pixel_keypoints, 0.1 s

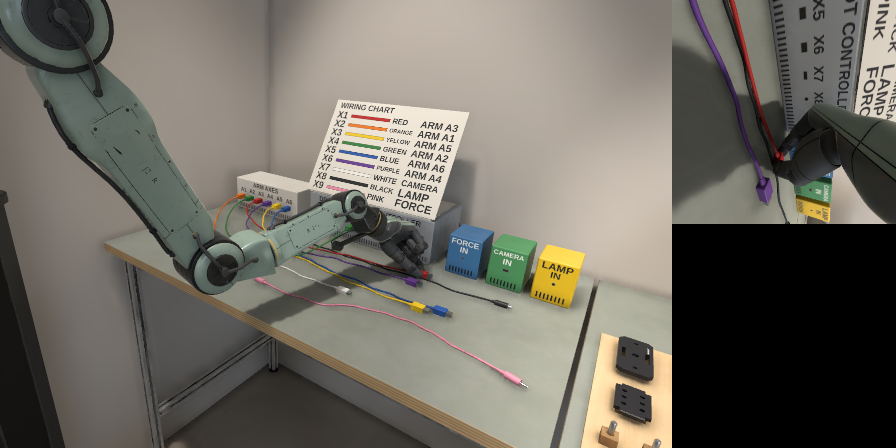R 208 115 1055, 61 79 -3, 43 -31 85, 1, tips 19 42 149, 22 72 151, 8 53 81, -13 49 72. Base. Camera 493, 4 -93 -36

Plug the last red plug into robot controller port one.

R552511500579569503581566497t502517494i503480493m500500497r500501497
